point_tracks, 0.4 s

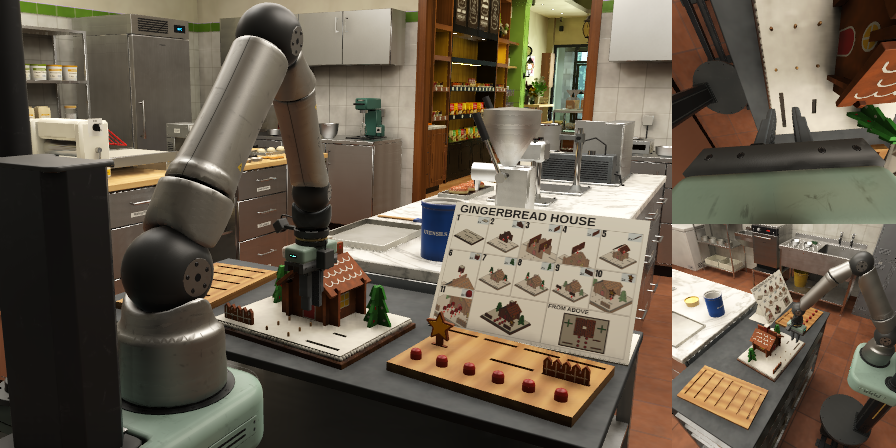R -49 156 1310, -1 98 21, 59 -16 79, 22. Base. Camera 525, 1 -98 -20
0: (310.6, 242.7, 1.285)
1: (303.8, 303.6, 1.293)
2: (317.0, 298.2, 1.326)
base: (0.000, 0.000, 0.000)

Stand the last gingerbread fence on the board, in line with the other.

0: (355.0, 248.7, 1.237)
1: (347.7, 311.9, 1.245)
2: (360.3, 306.1, 1.278)
